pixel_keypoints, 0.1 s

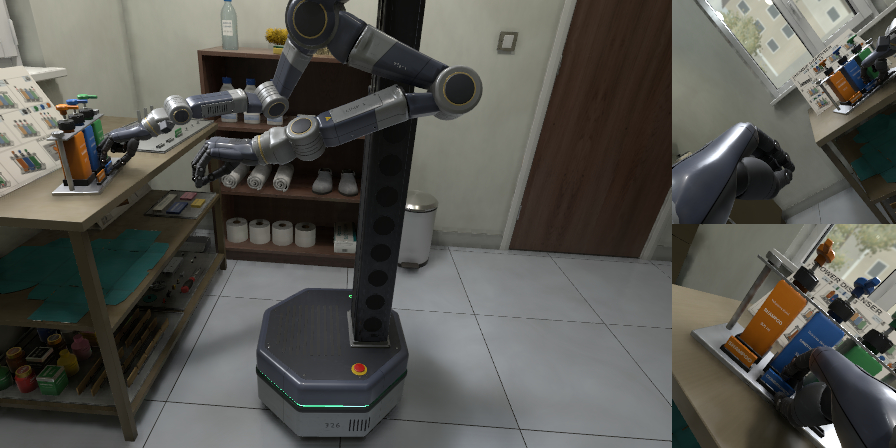R -631 -169 1183, -39 88 27, -84 -22 -50, 13, tips 17 48 121, 22 77 127, 5 75 125, -10 38 59, -22 37 54. L -276 -92 865, -62 71 35, 79 55 28, 0, tips 14 -48 123, 21 -55 125, 4 -51 125, -13 -51 122, -28 -53 109. Base. Camera 1199, 5 -89 -45

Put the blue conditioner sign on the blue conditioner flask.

R292350498289412500273406496t500500501i500500500m499505501r500500500l501500500 L399367500375438501364428499t502494498i499508497m500502499r500500500l500500500
